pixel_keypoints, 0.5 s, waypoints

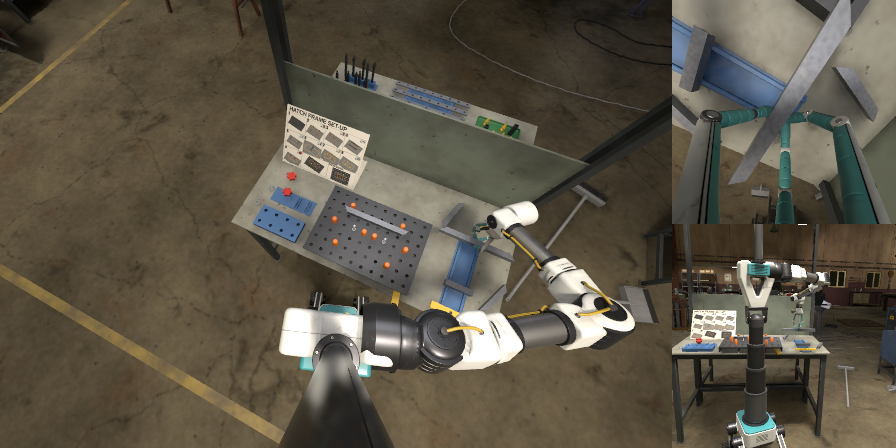R 606 73 1146, 1 36 93, 42 -85 32, 15, tips 0 -25 198, 4 6 196, -6 6 196. Base. Camera 2045, -1 -36 -93

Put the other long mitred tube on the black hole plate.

R603510487591531486594516490t500539484i494473492m506474492 B500500500
